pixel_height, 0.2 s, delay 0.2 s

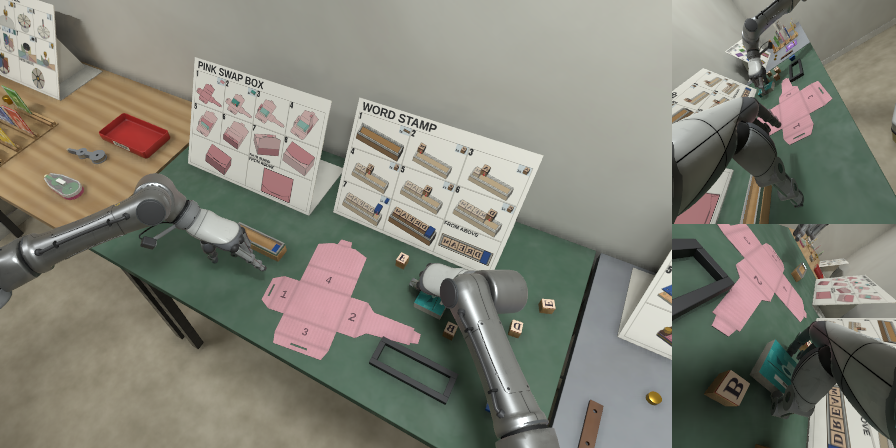R 175 904 483, 15 95 27, -84 -2 54, 36, tips 14 17 128, 17 90 132, 7 47 69, -11 45 62. L -270 841 543, 12 99 -3, -97 12 22, 73, tips 9 10 133, 16 -112 134, 6 -47 80, -10 -43 72. Base. Camera 918, -4 79 61, 100 6 0

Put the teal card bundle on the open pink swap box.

R436294018500500500486t501515496i501481498m500502498r500501499 L236263077t500500500i500500501m500500500r500501501 B500500500
